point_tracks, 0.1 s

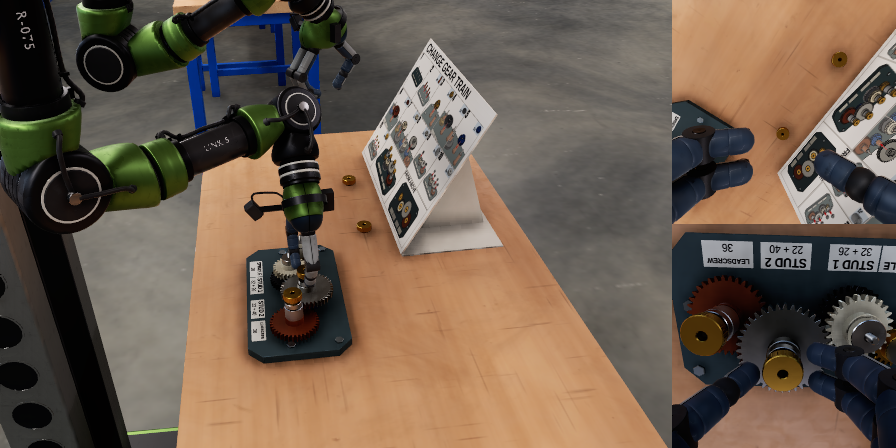R -46 69 1040, 2 85 53, -24 -51 82, 33, tips 0 -26 145, 12 24 146, -12 25 147. L -19 -240 1217, 2 85 53, 80 -34 50, 38, tips 0 28 130, 12 -27 130, -12 -27 131. Base. Camera 698, -2 -85 -53
0: (301.8, 200.6, 0.976)
1: (308.9, 277.0, 1.018)
2: (301.8, 257.6, 1.062)
3: (0.000, -0.026, 0.145)
4: (0.012, 0.024, 0.146)
5: (-0.012, 0.025, 0.147)
10: (322.5, 25.6, 1.153)
11: (337.0, 87.8, 1.232)
12: (311.7, 95.3, 1.203)
13: (0.000, 0.028, 0.130)
14: (0.012, -0.027, 0.130)
15: (-0.012, -0.027, 0.131)
base: (0.000, 0.000, 0.000)

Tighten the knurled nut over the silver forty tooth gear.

0: (300.8, 201.2, 0.976)
1: (315.7, 275.3, 1.022)
2: (294.1, 260.6, 1.057)
10: (322.4, 25.5, 1.153)
11: (336.9, 87.8, 1.231)
12: (311.7, 95.3, 1.203)
